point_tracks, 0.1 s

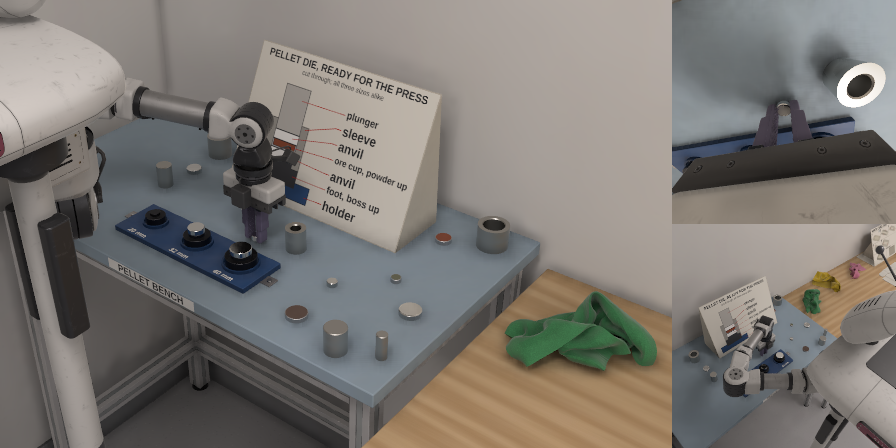R -149 17 1784, -1 84 54, 79 34 -51, 18. Base. Camera 992, 0 -84 -54
0: (252.6, 176.0, 1.719)
1: (247.3, 228.4, 1.794)
2: (262.7, 235.5, 1.774)
base: (0.000, 0.000, 0.000)

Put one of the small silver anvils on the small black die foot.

0: (241.9, 160.7, 1.706)
1: (238.6, 214.8, 1.779)
2: (250.8, 220.3, 1.764)
